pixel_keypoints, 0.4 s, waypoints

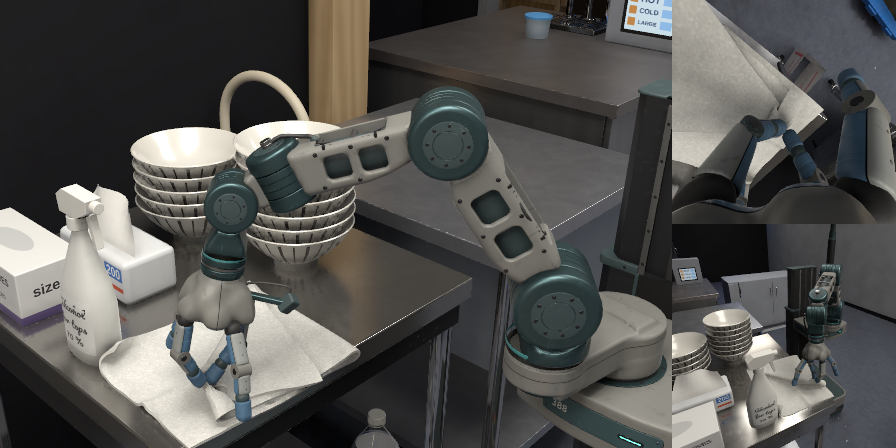R -181 210 1173, -18 92 34, -77 8 -63, 0, tips 0 -8 158, 97 0 156, 0 10 157, -97 0 156. Camera 1583, 1 -90 -43

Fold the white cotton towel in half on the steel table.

R378641508373751507360755507t500529478i500500500m500460466r500500500
